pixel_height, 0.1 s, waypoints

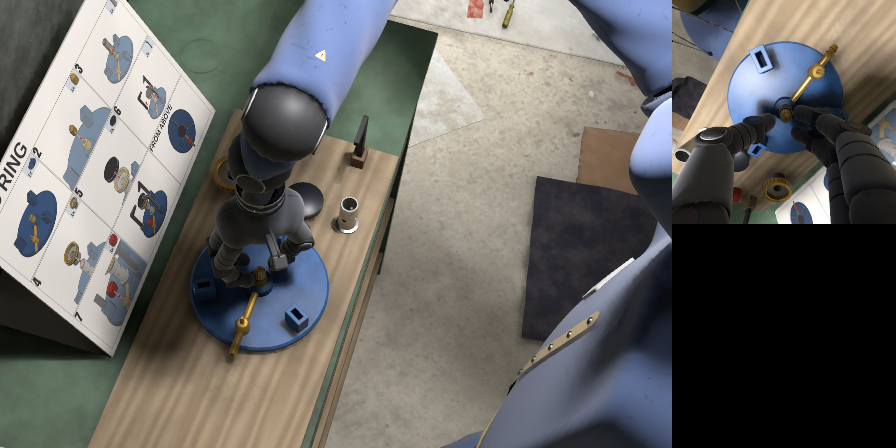R -22 1353 671, 0 100 -1, -96 -1 -27, 22, tips 0 -23 177, 15 22 178, -15 20 178. Camera 1428, 5 88 48, 100 -6 0

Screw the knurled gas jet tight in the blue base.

R256263075500456501499t500500500i500500500m500501500
